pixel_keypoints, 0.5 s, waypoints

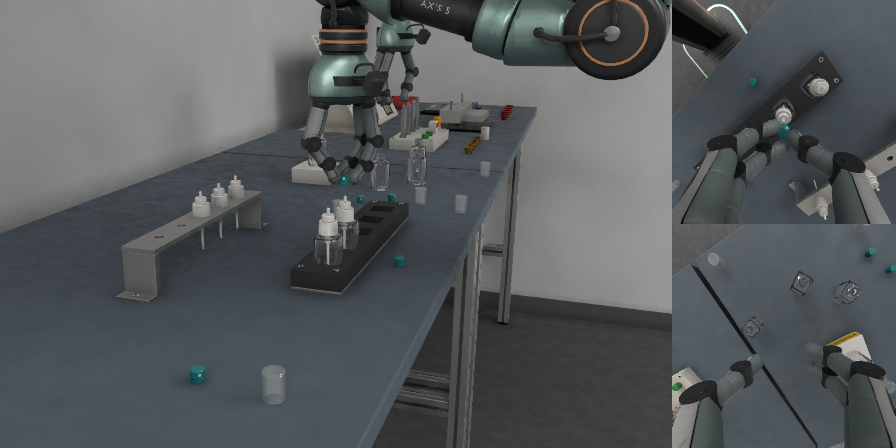R 118 -260 1431, 0 96 28, -70 20 -69, 45, tips 0 -32 145, 12 30 146, -12 30 147. L 8 -68 912, -1 96 28, -89 12 -44, 0, tips 0 11 144, 12 -12 147, -12 -1 143. Base. Camera 1164, 0 -96 -28

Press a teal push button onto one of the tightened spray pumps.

R559215500568305501546309498t500500500i500499500m500500500 L501285501501427501512424499t500495498i500511495m500500500 B500500500
